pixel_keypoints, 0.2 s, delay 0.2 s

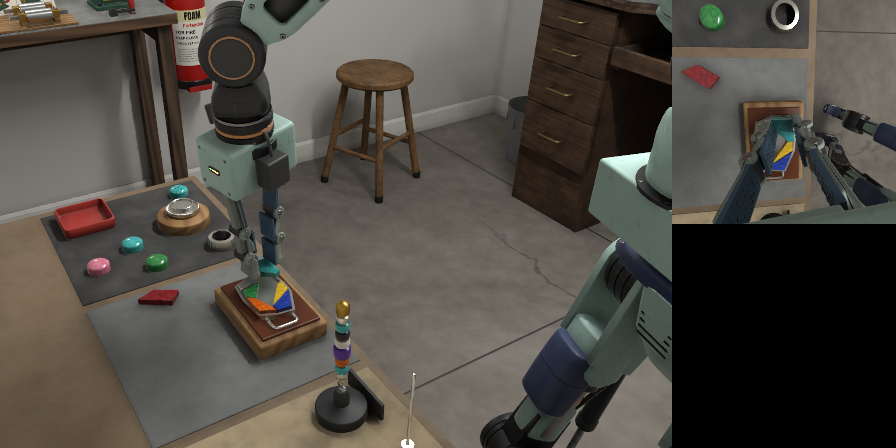R -95 38 850, 2 77 63, 68 -47 56, 24. Base. Camera 548, 1 -85 -52

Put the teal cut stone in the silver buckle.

R415435503413562504436539501 B500500500
